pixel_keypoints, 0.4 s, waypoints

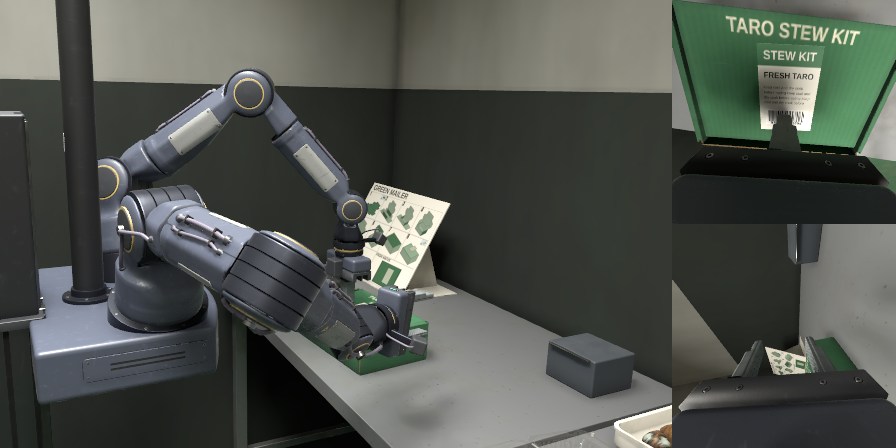R 157 164 1155, 64 -1 77, -15 98 14, 60. L 24 182 1396, -3 98 21, 52 19 -83, 0. Base. Camera 559, 2 -98 -20

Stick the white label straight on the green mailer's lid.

R549647494591601494584664495 L511548501513630499506624503 B500500500
